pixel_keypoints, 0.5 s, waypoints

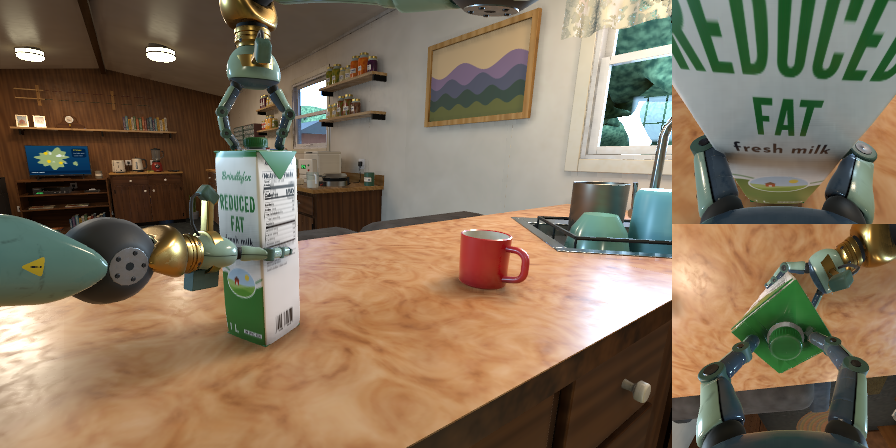R -89 -94 389, 0 98 20, -91 8 -41, 40, tips 0 -26 96, 0 25 97. L -90 28 416, 52 0 86, 85 10 -51, 61, tips 0 35 96, 0 -37 97. Camera 1138, 0 -98 -20

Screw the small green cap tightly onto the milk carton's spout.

R414202505432373490406373521t500510500i500490500 L334546499446539508406529490t500467493i500547483
